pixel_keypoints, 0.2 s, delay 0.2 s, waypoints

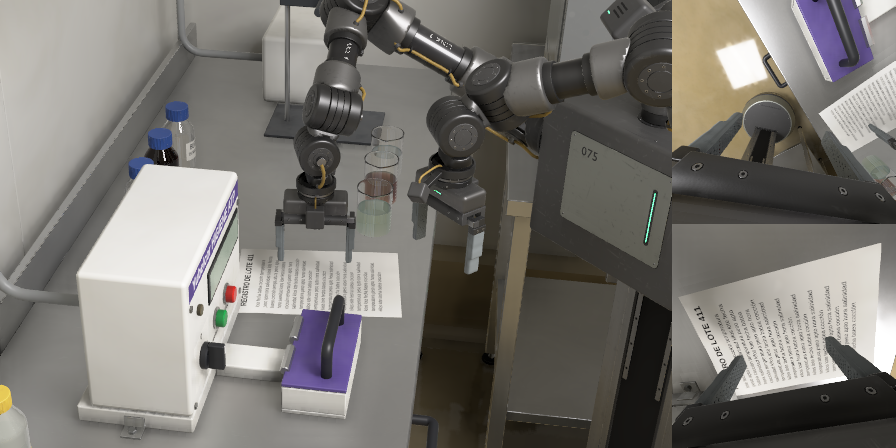R -38 53 2010, -3 86 51, 100 3 0, 110. L 169 37 1737, -2 86 51, -60 -42 68, 110. Camera 1135, 3 -86 -51

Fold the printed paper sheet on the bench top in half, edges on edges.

R483489510446572510517575510 L613433500
